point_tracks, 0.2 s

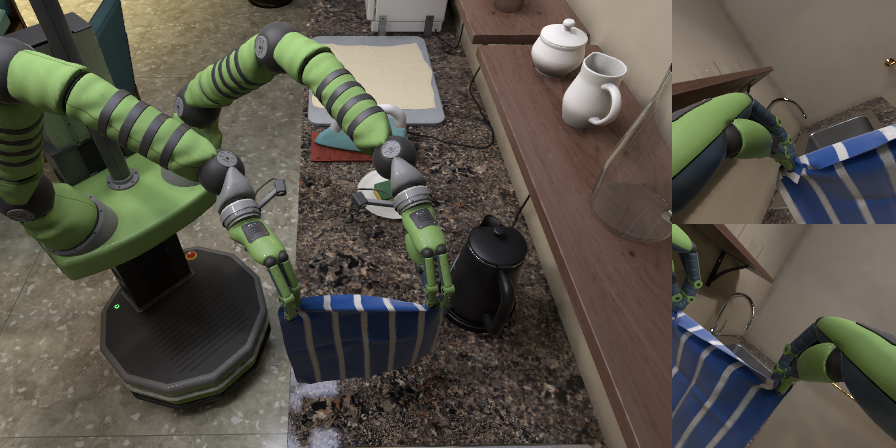R -77 135 784, 26 92 29, 38 17 -91, 0, tips 9 38 145, 23 40 144, 9 51 148. L 158 125 805, 18 95 27, -27 -21 94, 0, tips 13 -36 146, 22 -45 142, 6 -48 143. Camera 991, 1 -65 -76
0: (264.4, 238.7, 0.749)
1: (285.3, 304.6, 0.793)
2: (289.0, 308.7, 0.775)
3: (0.009, 0.038, 0.145)
4: (0.023, 0.040, 0.144)
5: (0.009, 0.051, 0.148)
10: (420.9, 230.2, 0.773)
11: (427.7, 296.5, 0.814)
12: (433.2, 300.8, 0.795)
13: (0.013, -0.036, 0.146)
14: (0.022, -0.045, 0.142)
15: (0.006, -0.048, 0.143)

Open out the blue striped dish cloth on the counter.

0: (267.6, 247.4, 0.746)
1: (286.9, 313.7, 0.789)
2: (290.2, 318.2, 0.771)
3: (0.017, 0.070, 0.138)
4: (0.017, 0.025, 0.134)
5: (0.005, 0.032, 0.137)
10: (429.4, 248.1, 0.758)
11: (434.6, 315.3, 0.798)
12: (439.9, 320.3, 0.779)
13: (0.017, -0.066, 0.141)
14: (0.019, -0.031, 0.135)
15: (0.006, -0.040, 0.139)
